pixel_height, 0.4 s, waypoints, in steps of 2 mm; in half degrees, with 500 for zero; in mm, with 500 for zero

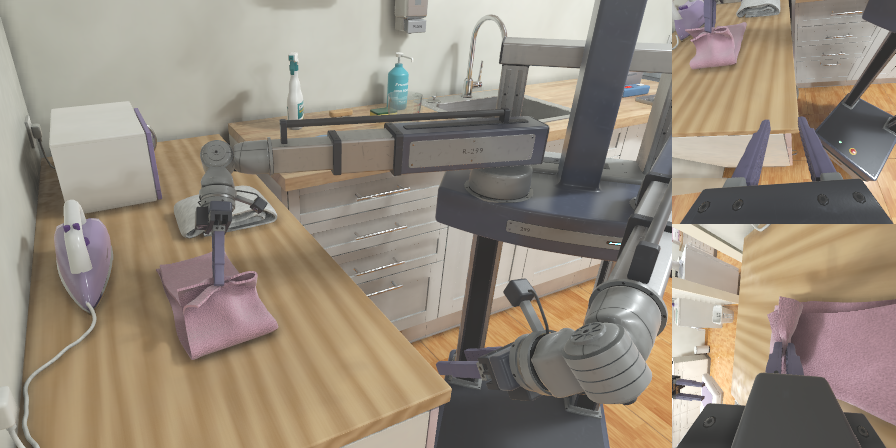R -211 510 755, 8 69 -72, -35 69 63, 6. L 172 495 531, -37 63 68, 88 0 48, 40. Camera 1472, 0 47 89, 100 0 0

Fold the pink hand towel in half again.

R202258475503500501499 L459361488499500500500
